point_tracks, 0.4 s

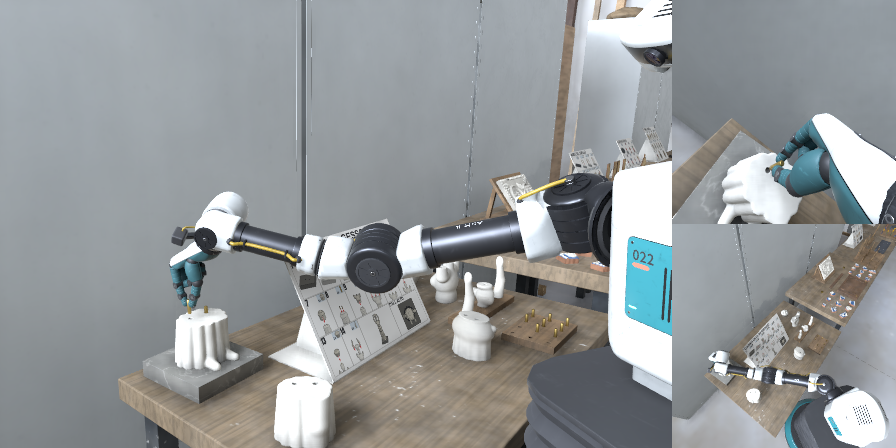R -308 160 1139, -1 97 22, -83 -13 54, 0, tips 15 36 124, 17 55 125, 7 45 63, -10 43 56, -22 42 51. Base. Camera 585, 1 -97 -22
0: (184.6, 244.1, 1.113)
1: (190.9, 300.6, 1.134)
2: (184.4, 298.6, 1.145)
3: (0.015, 0.036, 0.124)
4: (0.017, 0.055, 0.125)
5: (0.007, 0.045, 0.063)
6: (-0.010, 0.043, 0.056)
7: (-0.022, 0.042, 0.051)
base: (0.000, 0.000, 0.000)

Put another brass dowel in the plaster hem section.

0: (188.0, 247.0, 1.112)
1: (192.0, 303.2, 1.135)
2: (185.4, 300.8, 1.146)
3: (0.017, 0.045, 0.122)
4: (0.018, 0.045, 0.122)
6: (-0.010, 0.044, 0.055)
